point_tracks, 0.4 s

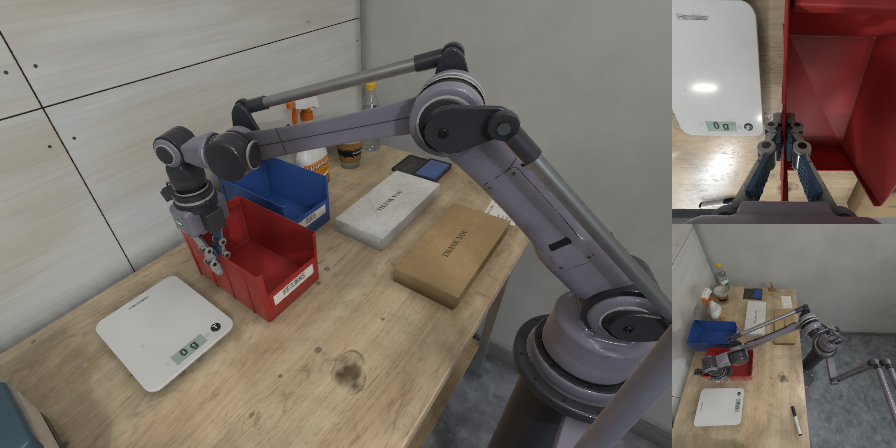R -219 73 681, 7 79 61, 63 -51 59, 3. Camera 552, -6 -79 -61
0: (199.3, 210.2, 0.608)
1: (213.4, 265.5, 0.674)
2: (223.2, 258.6, 0.688)

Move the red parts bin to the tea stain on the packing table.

0: (196.3, 201.7, 0.597)
1: (211.4, 258.3, 0.665)
2: (220.3, 252.2, 0.676)
